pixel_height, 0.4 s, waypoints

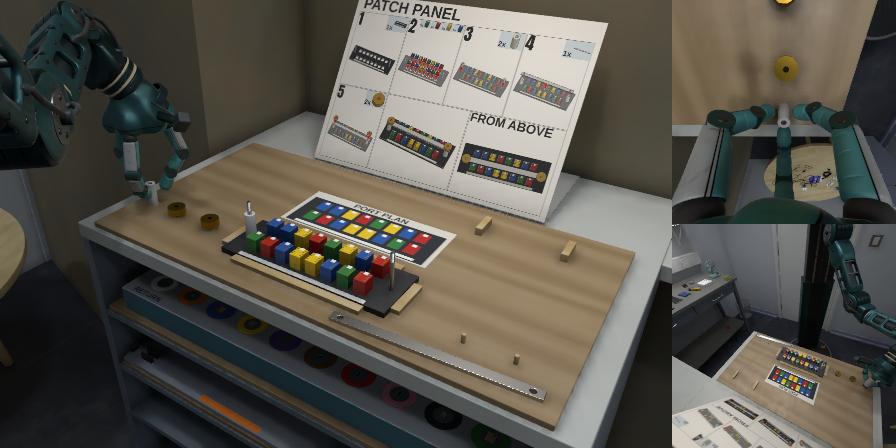R -283 421 832, 0 100 0, -90 0 -44, 25, tips 0 -21 152, 18 10 151, -18 10 152. Base. Camera 464, 0 51 86, 100 0 0

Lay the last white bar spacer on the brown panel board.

R148177054500500500506t500498501i502502501m497502501 B500500500
